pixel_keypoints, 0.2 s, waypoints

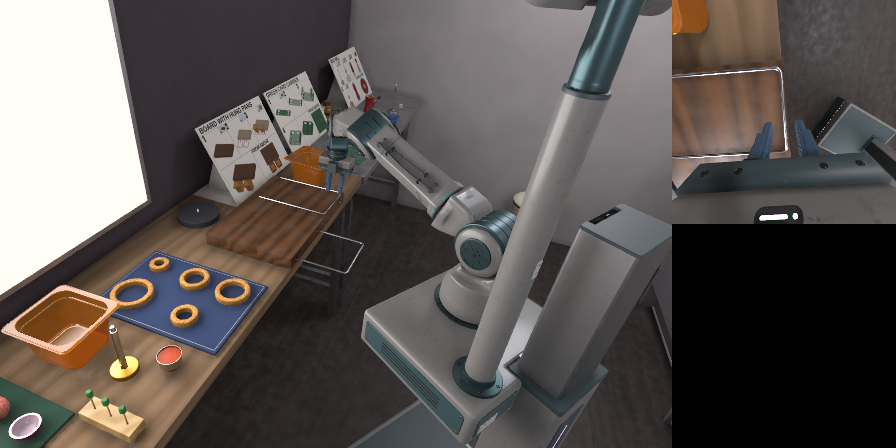R -5 -122 1505, -7 83 55, 93 25 -26, 32. Base. Camera 833, 7 -83 -55

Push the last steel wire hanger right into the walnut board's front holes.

R499408509490452509503457509 B500500500
